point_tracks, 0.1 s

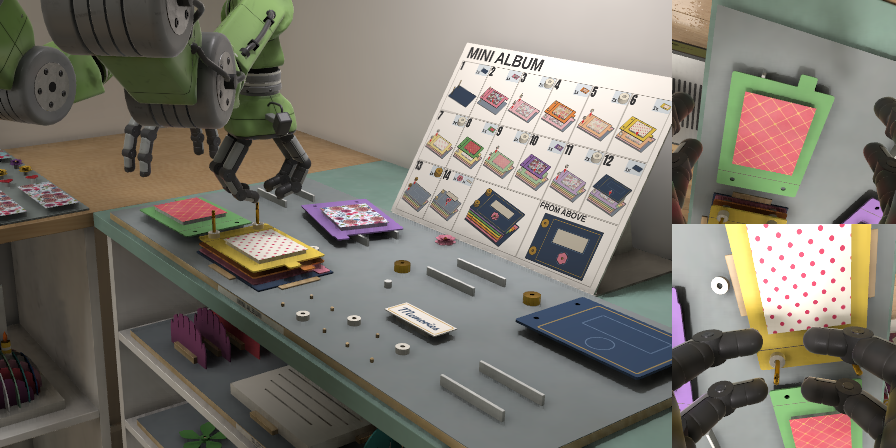R -102 -36 1309, 0 94 33, -89 15 -44, 24, tips 18 -20 131, 18 20 131, -18 19 130, -18 -19 130. L -253 -104 1467, -1 95 32, 65 -24 73, 122, tips 18 69 147, 18 -69 147, -18 -69 147, -18 69 147. Base. Camera 1277, 1 -95 -32
0: (258.7, 111.8, 1.269)
1: (275.4, 194.8, 1.318)
2: (246.4, 199.2, 1.299)
3: (0.018, -0.020, 0.131)
4: (0.018, 0.020, 0.131)
5: (-0.018, 0.019, 0.130)
6: (-0.018, -0.019, 0.130)
10: (168.4, 79.0, 1.428)
11: (206.1, 147.6, 1.518)
12: (135.7, 164.9, 1.415)
13: (0.018, 0.069, 0.147)
14: (0.018, -0.069, 0.147)
15: (-0.018, -0.069, 0.147)
16: (-0.018, 0.069, 0.147)
base: (0.000, 0.000, 0.000)

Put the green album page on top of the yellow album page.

0: (270.4, 121.5, 1.220)
1: (287.4, 207.6, 1.269)
2: (257.0, 212.3, 1.249)
5: (-0.018, 0.020, 0.131)
10: (179.3, 86.4, 1.401)
11: (223.4, 157.3, 1.481)
12: (141.0, 172.4, 1.399)
